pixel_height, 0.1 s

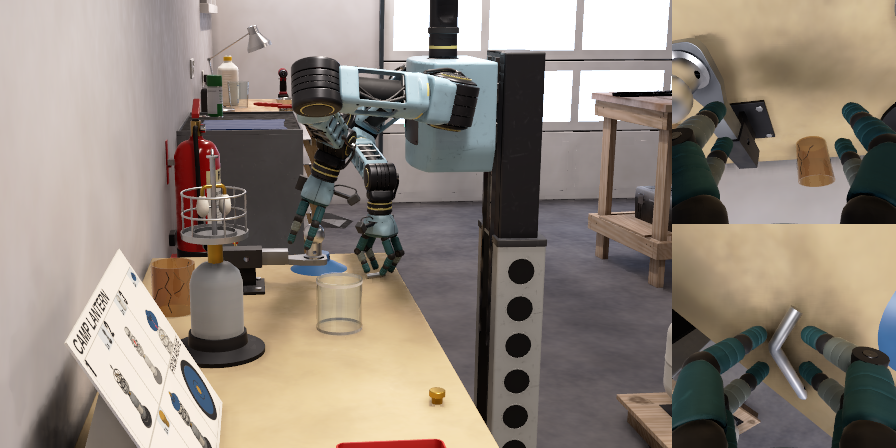R 103 591 2151, 0 100 0, -81 0 58, 28, tips 19 -22 131, 19 22 131, -19 22 131, -19 -22 131. L -74 463 1954, -34 94 2, -6 0 -100, 99, tips 19 58 131, 19 -57 131, -19 -57 132, -19 57 131. Base. Camera 614, 0 22 98, 100 0 0

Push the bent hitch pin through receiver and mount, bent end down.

R375266023500500500499t500500499i500500500m500500500r500500499 L302233151500500500499t500499500i500501500m500500500r500500500 B496500500
